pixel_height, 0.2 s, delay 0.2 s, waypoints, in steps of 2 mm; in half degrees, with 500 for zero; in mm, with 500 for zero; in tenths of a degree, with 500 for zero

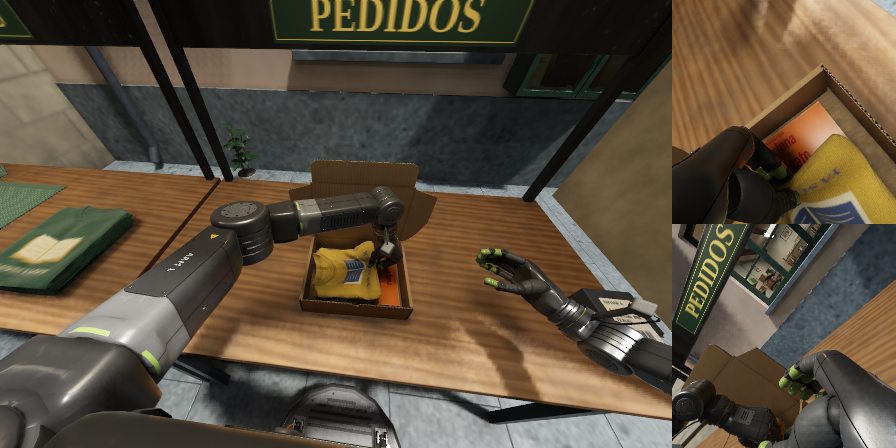R 341 430 280, -96 0 29, 29 0 96, 60, tips 15 9 125, 21 85 126, 4 84 125, -13 85 121, -27 87 109. L 111 561 373, -46 89 4, -88 -46 8, 0, tips 16 -36 125, 22 -51 126, 4 -50 125, -13 -47 122, -27 -49 109. Base. Camera 1463, 0 72 70, 100 0 0

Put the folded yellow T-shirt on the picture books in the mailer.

R488267516500500500501t500500500m500499500l500500500 L378269440500500496500t501475490i497514494m500505497r500500500l500500500 B500499500
